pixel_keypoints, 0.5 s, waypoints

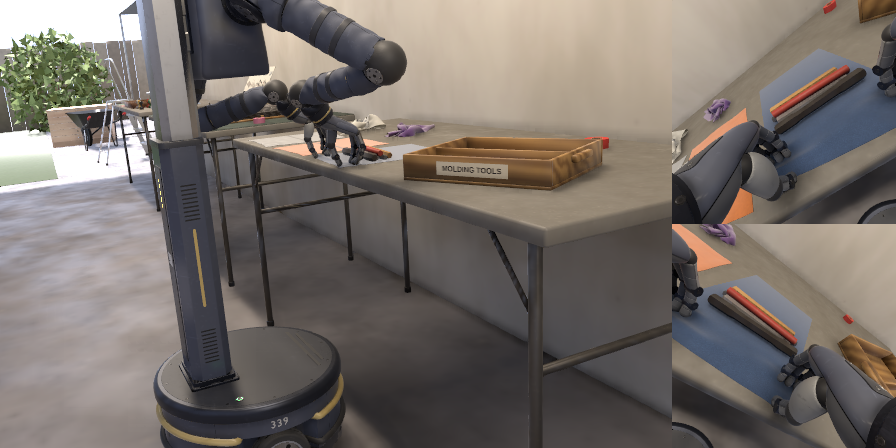R 26 -172 1748, 10 94 33, 91 -22 35, 21, tips 15 29 124, 21 65 125, 4 66 125, -12 66 122, -28 68 109. L -44 -212 1924, 15 97 21, -91 22 -34, 22, tips 15 -29 124, 21 -65 126, 4 -66 126, -13 -66 122, -28 -68 110. Base. Camera 1086, -8 -97 -25

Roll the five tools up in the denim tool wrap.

R504340501506406503512405499t503528490i500484495m500491497r500494500l500494500 L479335501482396503489394499t502482495i500511497m500506498r500507500l500507500 B500500500
